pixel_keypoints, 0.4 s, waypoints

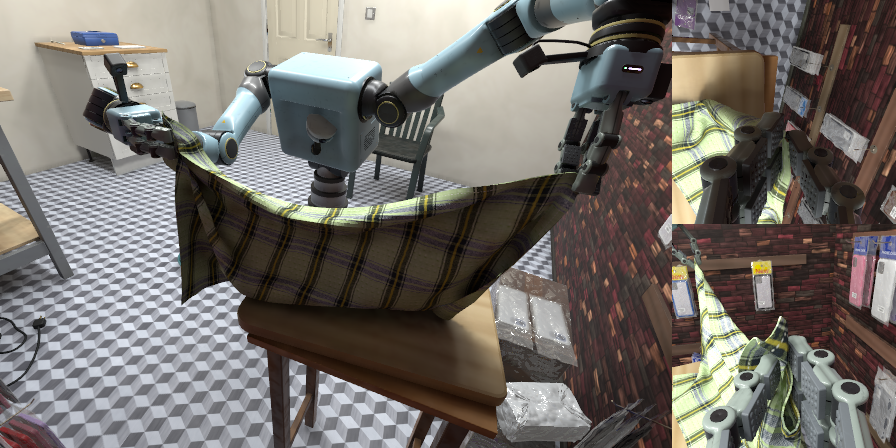R -243 -122 478, 77 38 -50, -63 38 -68, 3. L 290 -45 378, -18 97 15, -23 10 -97, 2. Camera 1174, 7 -84 -54

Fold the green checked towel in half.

R308326514351348516340351522 L790222468761384475753387464
